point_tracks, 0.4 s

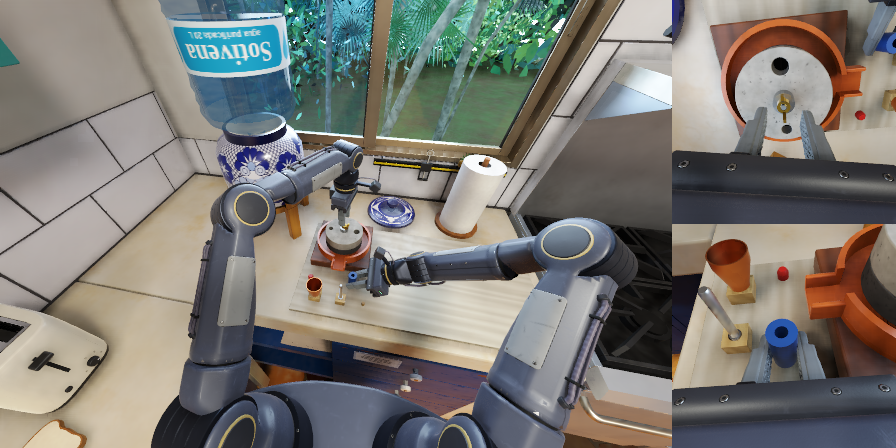R 49 181 742, -80 29 52, 20 -69 69, 24. L 27 -20 769, 0 71 71, -37 66 -66, 35. Base. Camera 694, 0 -71 -71
0: (385.0, 273.4, 0.679)
1: (349.3, 286.3, 0.727)
2: (351.4, 274.3, 0.757)
10: (344.3, 187.1, 0.684)
11: (340.4, 222.4, 0.751)
12: (346.1, 211.7, 0.787)
base: (0.000, 0.000, 0.000)

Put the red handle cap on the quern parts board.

0: (385.1, 274.4, 0.683)
1: (350.1, 283.9, 0.738)
2: (351.1, 278.4, 0.752)
